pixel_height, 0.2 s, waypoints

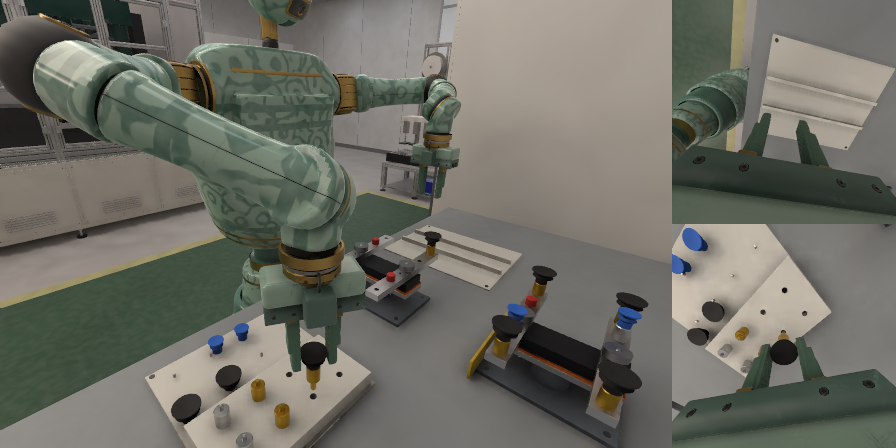R -22 300 305, 1 100 -1, 96 0 28, 33. L 257 243 830, 0 100 1, 73 0 -69, 37. Base. Camera 393, 1 38 92, 100 -2 0

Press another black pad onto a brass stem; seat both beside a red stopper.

R323319124500500500490 L429191150 B500500500
